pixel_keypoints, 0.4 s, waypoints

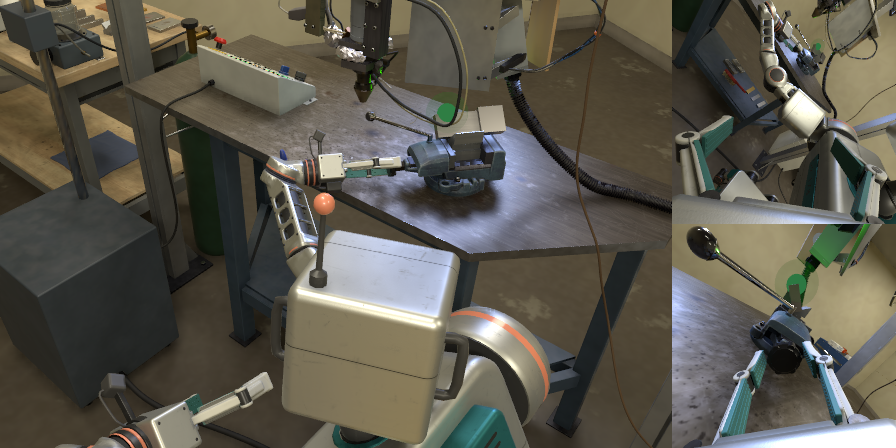R 130 -138 1517, 98 -9 16, 14 -16 -98, 60. L -154 249 940, 53 -19 82, 75 -35 -56, 144. Camera 889, 1 -78 -62

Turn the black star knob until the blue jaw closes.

R504420500552420484554406515 L336801500
